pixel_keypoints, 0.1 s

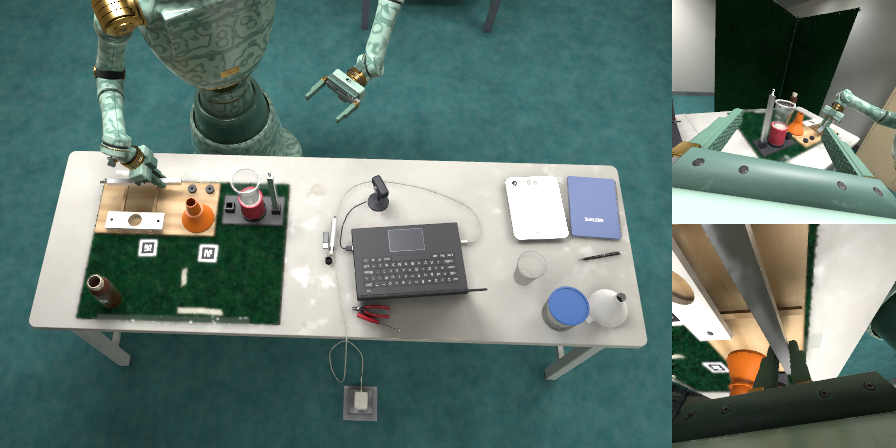R -541 -132 1977, 41 45 79, -8 -85 53, 15. L -35 -342 1865, -67 66 -33, -74 -61 28, 110. Base. Camera 1801, 0 -42 -91

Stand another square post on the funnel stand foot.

R310400494331439495330433492 L514289500 B500500500
